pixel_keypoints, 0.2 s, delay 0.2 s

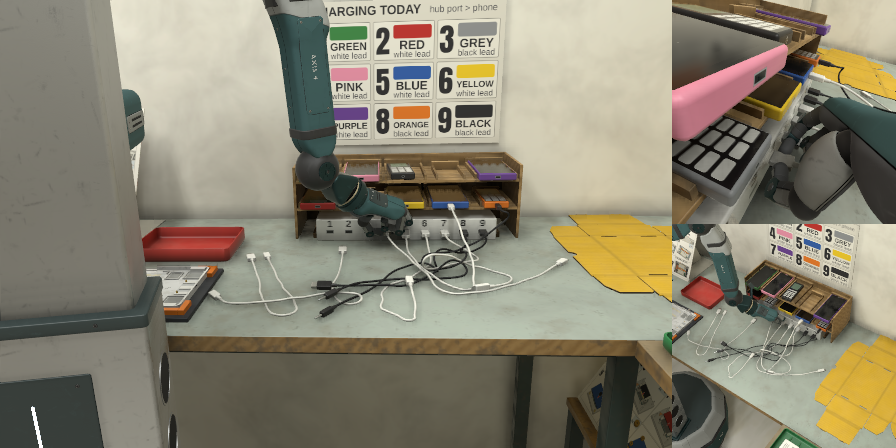R 102 24 1114, 10 68 73, 99 -7 -7, 3, tips 17 34 107, 20 60 108, 6 45 63. Base. Camera 1178, -3 -96 -29

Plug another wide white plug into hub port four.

R547453500542517501557516500t499495500i499505500m500500500 B500500500
